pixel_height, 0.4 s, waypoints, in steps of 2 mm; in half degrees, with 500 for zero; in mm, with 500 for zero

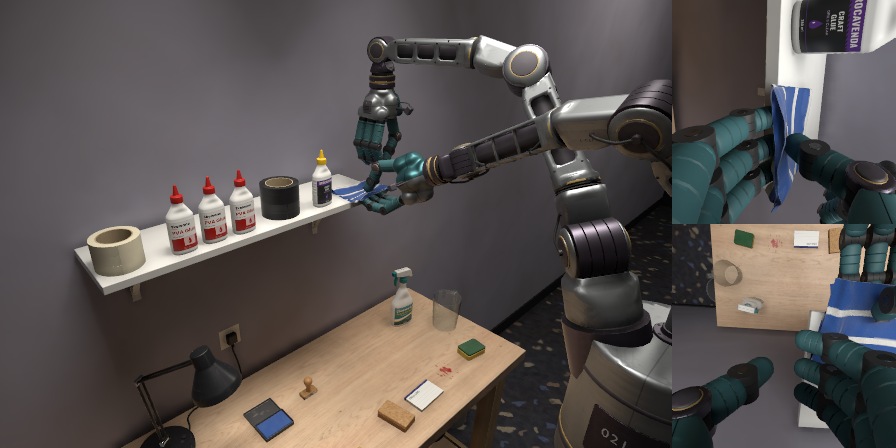R 152 441 1494, 2 100 -1, -71 1 -71, 24, tips 0 -28 232, 37 26 235, 0 25 234, -37 25 234. L 113 506 1342, -65 47 60, -34 -89 32, 1, tips 0 15 231, 37 -15 235, 0 -14 235, -37 -13 235. Camera 2103, 0 42 91, 100 1 0

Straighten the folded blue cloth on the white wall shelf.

R356172816500508501501t500500500i500500500m500501501r500500500 L371191798500500500499t500498499i500499500m500505498r500500500
